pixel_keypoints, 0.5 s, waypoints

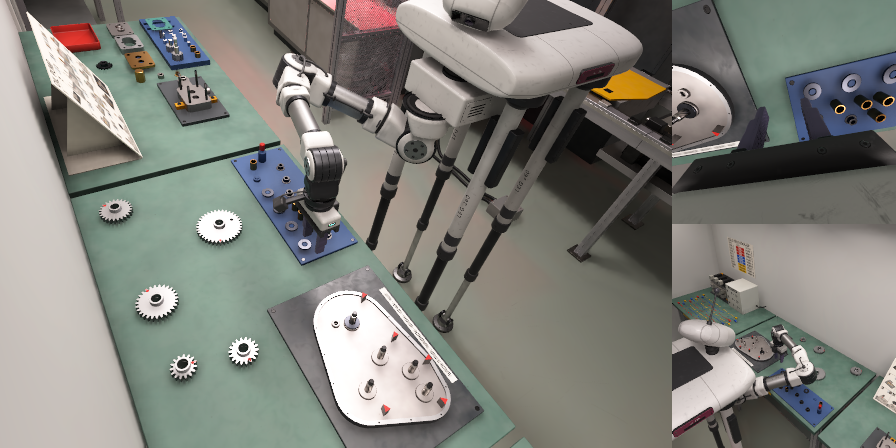R -52 36 988, -13 68 72, -53 -66 53, 46. Base. Camera 832, 13 -68 -72

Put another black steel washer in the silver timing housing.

R441384621445452613434428609 B500500500
